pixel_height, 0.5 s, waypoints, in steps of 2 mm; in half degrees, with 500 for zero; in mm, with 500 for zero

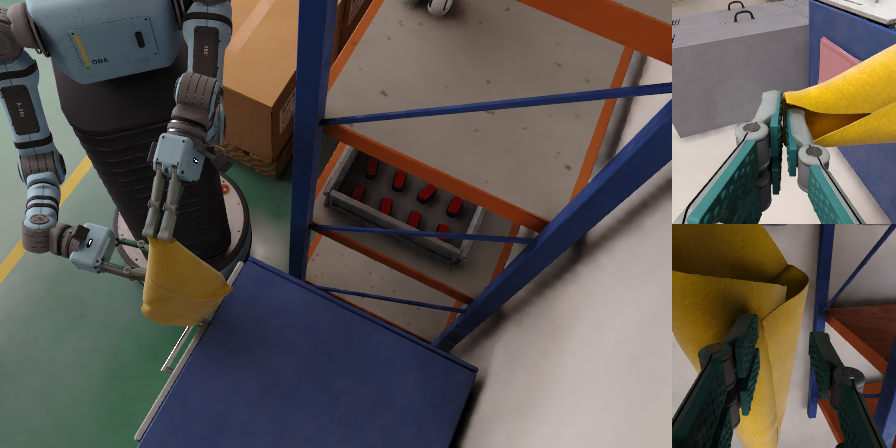R -262 1150 415, 97 0 -24, 24 0 97, 36. L -203 915 388, -20 29 -94, 20 95 25, 2. Camera 2367, 8 91 41, 100 -8 0

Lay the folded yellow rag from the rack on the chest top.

R161271608 L160229726500500500499
